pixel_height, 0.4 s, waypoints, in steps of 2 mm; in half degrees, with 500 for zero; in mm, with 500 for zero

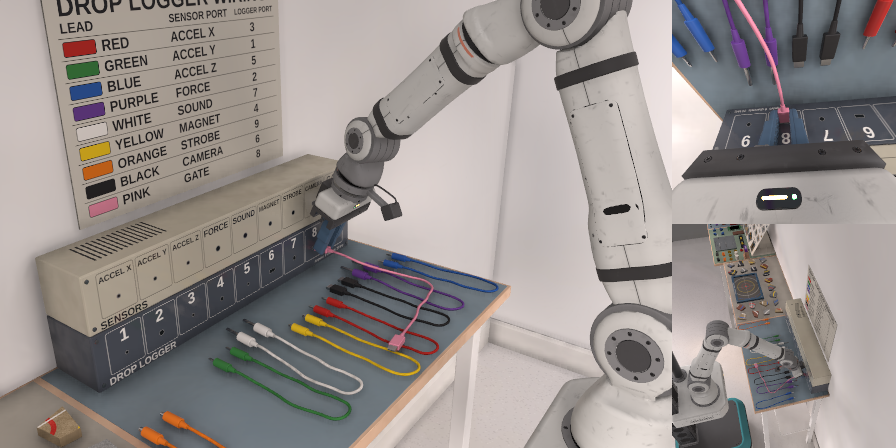R -19 471 1027, -34 91 24, -58 0 -81, 15. Camera 1340, 0 39 92, 100 0 0

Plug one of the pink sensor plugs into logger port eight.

R319241435501500501486
